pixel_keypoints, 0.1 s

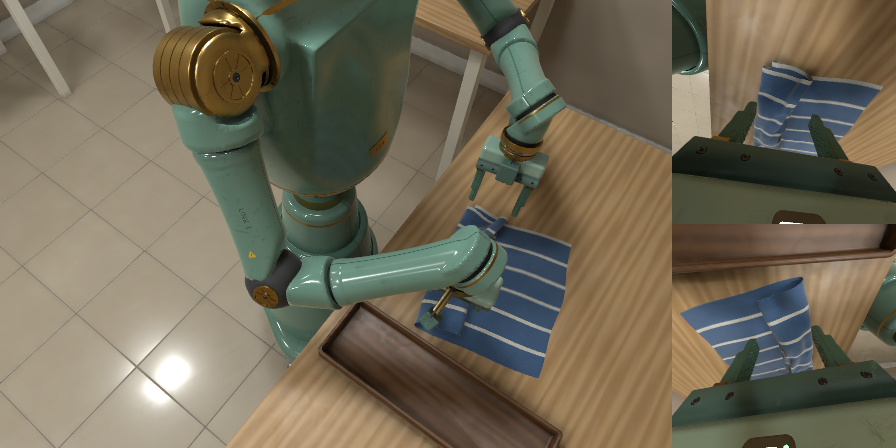R 204 121 858, 12 35 93, -89 -38 26, 74. L 306 -44 963, -10 71 70, 89 38 -26, 73. Base. Camera 878, 0 -54 -84

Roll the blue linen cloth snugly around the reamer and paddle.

R614573520632620515584589515 L666392514670477516627453516 B500500500
